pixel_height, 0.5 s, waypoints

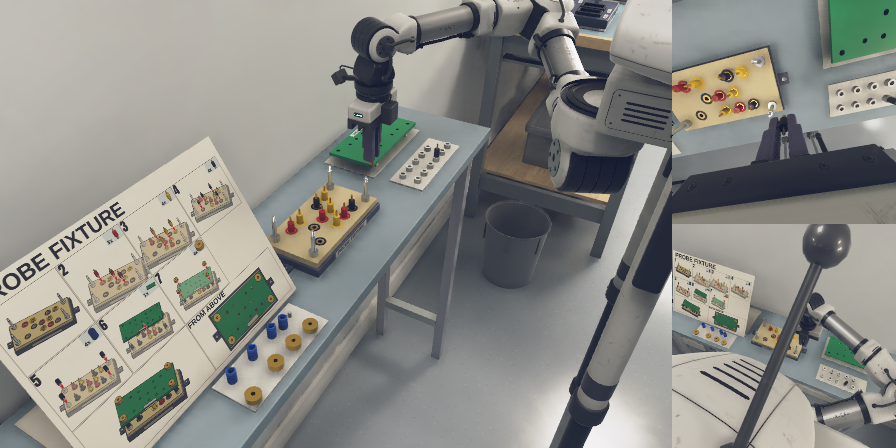R 63 585 979, 0 100 0, 51 0 86, 12. Base. Camera 710, -1 61 79, 100 1 0

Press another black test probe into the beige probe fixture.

R318184117500500501488 B500500500
